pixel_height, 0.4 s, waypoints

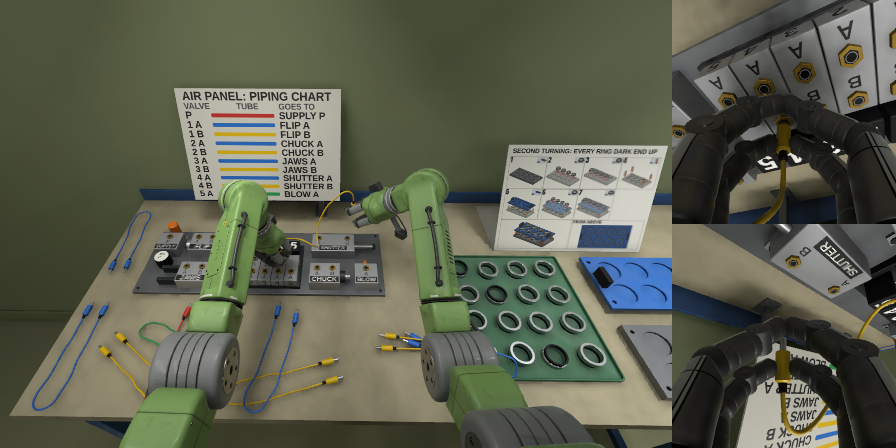R 56 588 611, -46 73 51, -74 0 -67, 0, tips 19 -4 147, 18 7 148, -18 11 147, -18 -13 147. L -157 670 530, 9 97 21, -91 -1 42, 0, tips 18 4 145, 18 -6 145, -18 -11 146, -18 11 146. Base. Head 0 46. Camera 745, 0 72 70, 100 0 0

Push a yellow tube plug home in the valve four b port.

R357212156t500510496i500487494m500489496r500511496 L275260062499500500500t500477485i500533477m500536477r500464477 B500499500 E499500
